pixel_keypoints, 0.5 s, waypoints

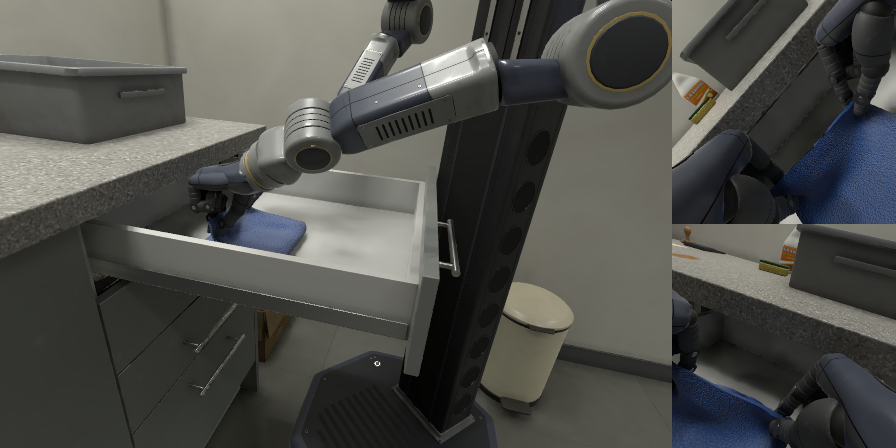R -172 -45 686, -36 93 -1, -93 -36 -1, 0, tips 15 40 125, 16 53 126, 6 45 63, -10 43 56, -22 41 51. L -187 4 568, -36 82 44, 80 51 -30, 0, tips 15 -40 125, 16 -56 126, 6 -45 63, -10 -43 55, -22 -42 51. Camera 1067, 7 -91 -41

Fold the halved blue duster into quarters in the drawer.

R432376500419469501400458500t500480499i498520499m500498511r500497510l500498506 L399399500391512495373493506t500520500i499483499m500501509r500502507l501502506
